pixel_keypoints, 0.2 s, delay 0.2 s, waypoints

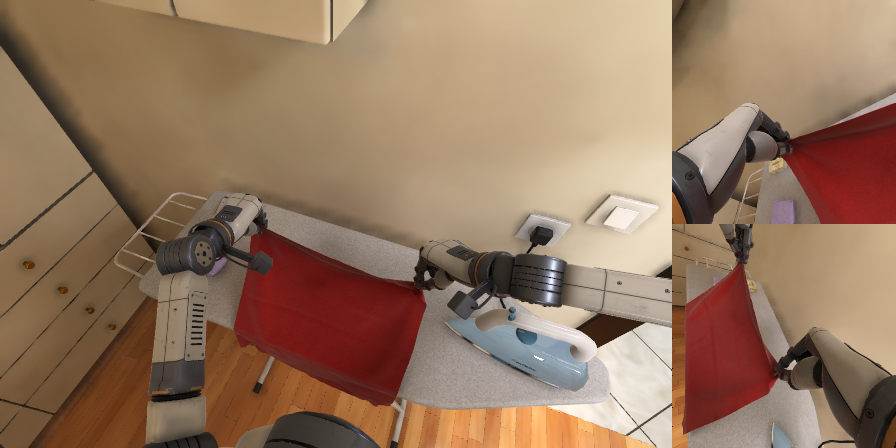R 158 109 626, -19 58 79, -46 -76 45, 0, tips 9 43 124, 19 49 125, 7 45 63, -10 43 56, -22 42 51. L -155 6 693, 9 28 96, -24 94 -25, 0, tips 14 -43 126, 21 -53 127, 4 -50 126, -12 -47 122, -27 -49 109. Camera 1664, 1 -61 -79

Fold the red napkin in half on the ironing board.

R615491614597532623590516620t508512495i500486494m500500500r500500500l501499501 L434430625448460611449447608t502481493i499513495m501505497r500499500l500499500
